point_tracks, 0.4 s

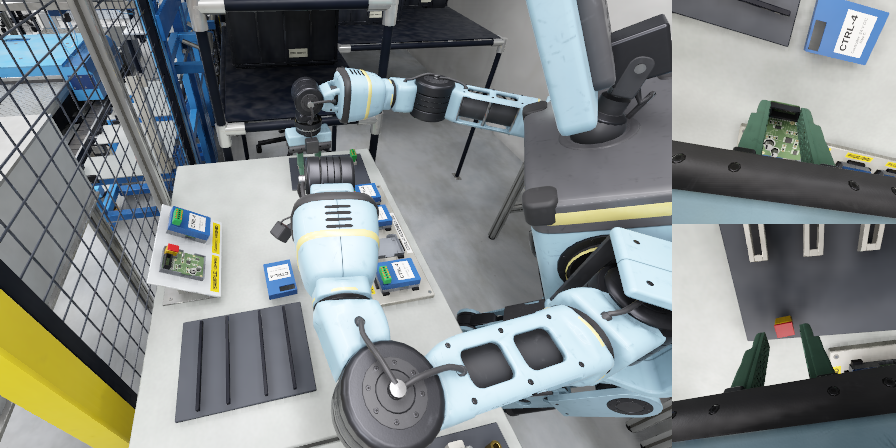R -74 -153 964, -3 71 70, 95 -19 23, 34. L -18 81 669, -4 71 70, -27 -68 68, 30. Base. Camera 624, 3 -71 -70
0: (307.3, 129.1, 0.880)
1: (298.9, 169.5, 0.957)
2: (317.9, 166.6, 0.970)
10: (327.0, 220.2, 0.585)
11: (322.4, 255.2, 0.686)
12: (328.8, 275.1, 0.652)
base: (0.000, 0.000, 0.000)

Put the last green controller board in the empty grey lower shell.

0: (307.2, 130.4, 0.881)
1: (298.9, 170.7, 0.959)
2: (317.8, 167.6, 0.971)
10: (370.1, 191.7, 0.644)
11: (361.2, 229.3, 0.742)
12: (366.8, 243.1, 0.714)
